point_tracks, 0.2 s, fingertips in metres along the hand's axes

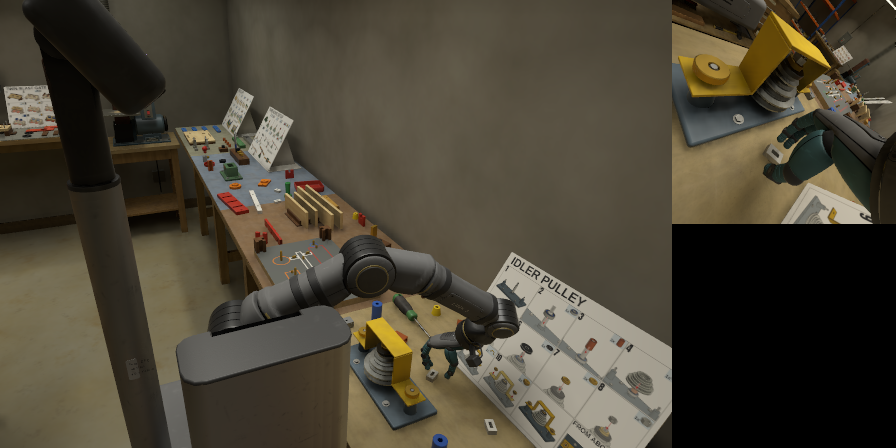R 231 329 1017, -2 91 42, -76 -29 58, 34, tips 13 16 104, 18 63 105, 4 63 105. Base. Camera 765, 2 -91 -42
0: (443.5, 325.4, 0.967)
1: (447.9, 374.1, 1.002)
2: (426.5, 362.7, 1.033)
3 thumb: (0.013, 0.016, 0.104)
4 index: (0.018, 0.063, 0.105)
5 middle: (0.004, 0.063, 0.105)
base: (0.000, 0.000, 0.000)

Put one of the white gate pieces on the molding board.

0: (440.3, 328.0, 0.980)
1: (445.0, 376.3, 1.014)
2: (424.0, 364.7, 1.047)
3 thumb: (0.013, 0.017, 0.104)
